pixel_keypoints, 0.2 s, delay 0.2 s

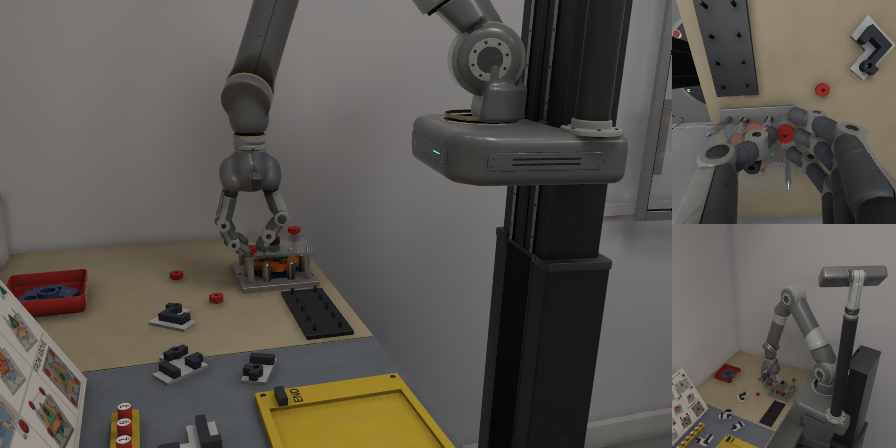R -160 34 1212, -2 96 27, -98 4 -19, 19, tips 0 -20 175, 30 14 176, 0 23 178, -30 15 176. Base. Camera 467, 2 -96 -28

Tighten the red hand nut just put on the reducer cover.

R413432499419527490410524508t500509497i500500500m500490497 B500500500
